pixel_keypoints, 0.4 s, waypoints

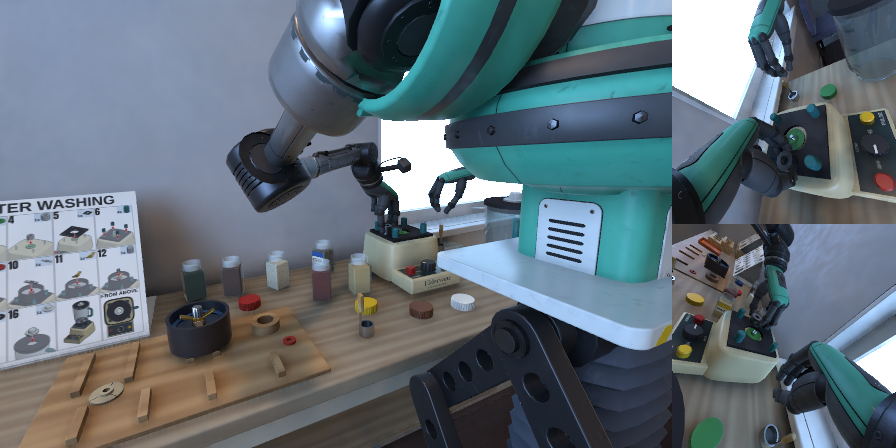R 311 -46 958, -23 94 25, -97 -24 0, 10, tips 15 35 124, 21 59 125, 4 60 125, -12 60 122, -27 62 109. L 135 8 874, 3 97 23, -58 21 -79, 26, tips 15 -25 124, 24 -66 125, 6 -66 125, -10 -40 66, -21 -39 59. Base. Camera 343, -3 -97 -24

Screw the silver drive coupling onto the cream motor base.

R618415500611477500599472500t500500500i500500500m500500500r500500500l500500500 L550436500547505508551501492t501480495i499510497m499508497r500500495l501499496 B500500500
